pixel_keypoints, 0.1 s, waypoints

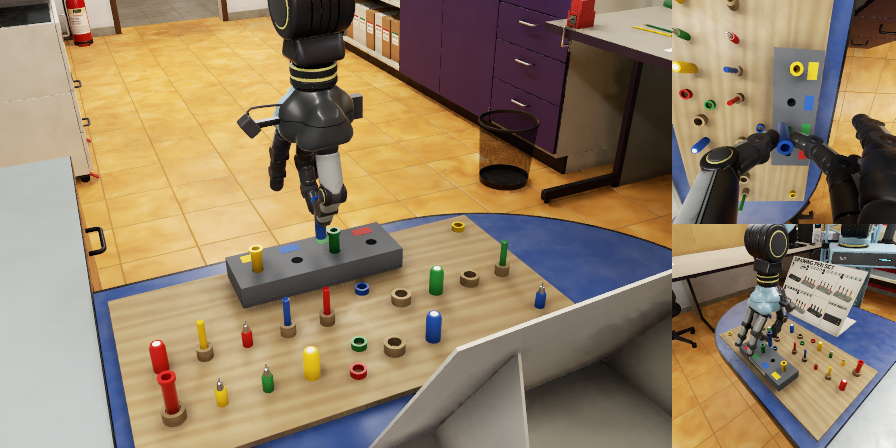R -24 -27 922, 2 85 53, -38 -48 79, 10, tips 0 -17 176, 30 97 176, 0 16 177, -30 103 174. Camera 566, -3 -87 -49

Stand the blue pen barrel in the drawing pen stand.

R454372514461493518456483509t500510496i500500500m500486494r500506496
